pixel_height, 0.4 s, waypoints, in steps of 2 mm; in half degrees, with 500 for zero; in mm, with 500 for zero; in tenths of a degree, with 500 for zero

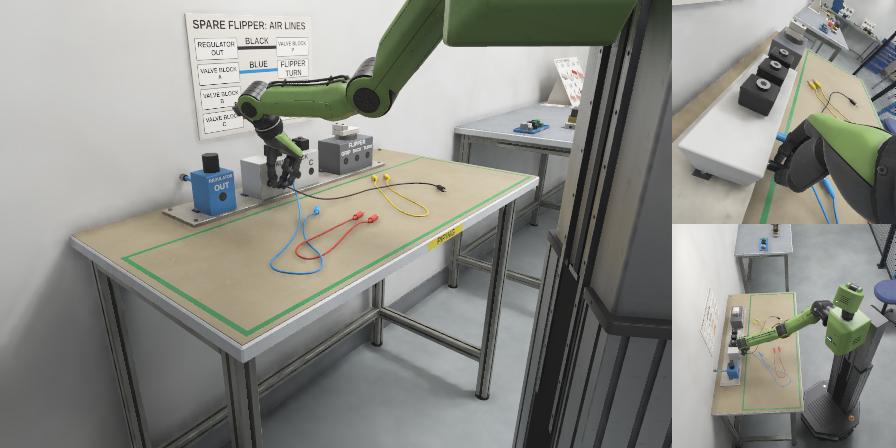R -146 338 1134, -20 98 -6, 75 19 63, 7, tips 14 36 124, 24 58 126, 6 58 125, -10 44 56. Base. Camera 1245, 0 37 93, 100 1 0

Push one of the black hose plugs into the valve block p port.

R275181454499500501493t504527488i497485494m499488494r500500500 B500500500
